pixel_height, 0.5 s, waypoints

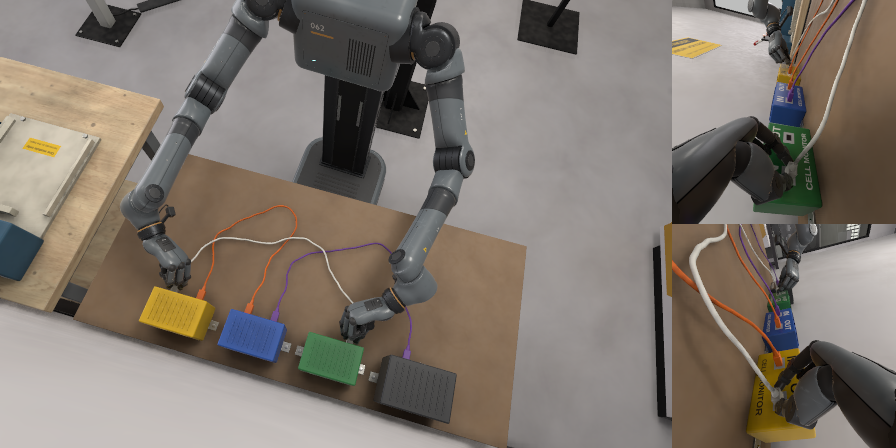R -361 1025 228, -11 71 -69, 84 -30 -44, 2, tips 12 32 123, 24 55 124, 6 45 63, -14 43 57. L 90 1025 101, -25 71 -66, 95 30 -4, 1, tips 12 -34 122, 24 -57 124, 6 -45 63, -14 -43 56. Base. Camera 1085, 5 93 37, 100 -5 0

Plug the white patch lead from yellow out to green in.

R174285060500500500498t510537483i497467480m500500500r500500500 L350337060499500500499t509465483i497531482m500501501r500501500 B500500499
